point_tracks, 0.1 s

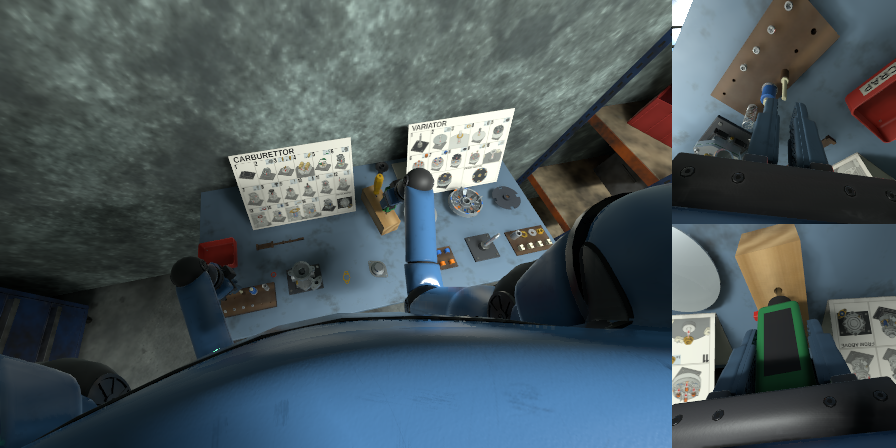R 190 -78 909, -13 15 98, -93 32 -17, 46. L -319 195 812, 10 37 92, -67 -66 34, 15. Base. Camera 931, 0 -46 -89
0: (402.5, 191.6, 0.792)
1: (397.7, 197.9, 0.915)
2: (380.8, 203.6, 0.903)
10: (212.5, 278.8, 0.701)
11: (230.1, 281.2, 0.818)
12: (236.1, 289.5, 0.806)
base: (0.000, 0.000, 0.000)

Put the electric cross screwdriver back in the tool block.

0: (402.7, 191.7, 0.791)
1: (400.8, 197.0, 0.916)
2: (377.8, 204.8, 0.900)
